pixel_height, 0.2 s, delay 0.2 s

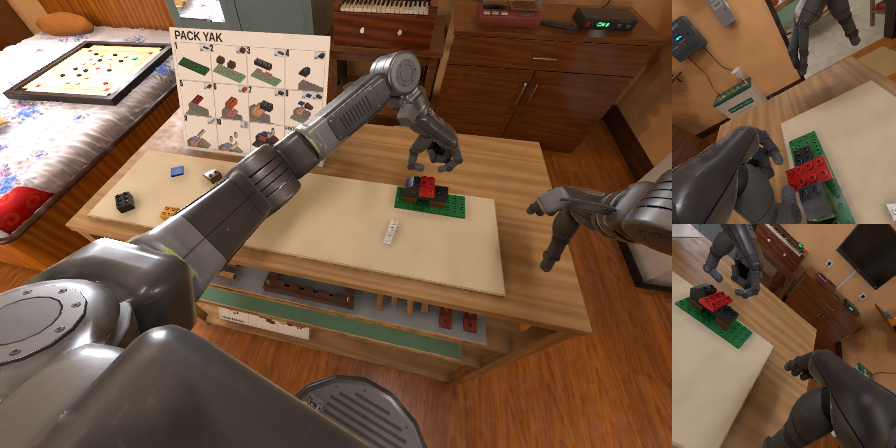R 342 422 275, 0 100 0, 24 0 97, 96, tips 15 -12 123, 21 106 124, 4 106 125, -13 107 122, -28 104 102. L 193 448 466, -3 99 -13, -100 -2 8, 16, tips 17 -25 107, 17 -69 108, 6 -43 74, -10 -40 66, -22 -39 60. Base. Head 28 50. Camera 533, -3 81 59, 100 4 0

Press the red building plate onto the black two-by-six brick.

R540234111500500500500t500500500 L428175085506435503493t501496500i501508500m500500500r500500500l500500500 B500500500
